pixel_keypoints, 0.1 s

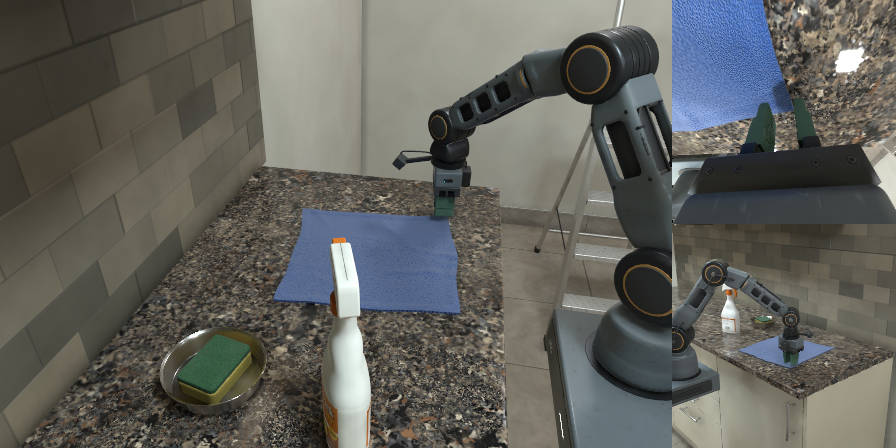R 232 -38 1141, 2 85 52, 14 -52 84, 26. Camera 602, -2 -85 -52

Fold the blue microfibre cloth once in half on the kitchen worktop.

R610409505
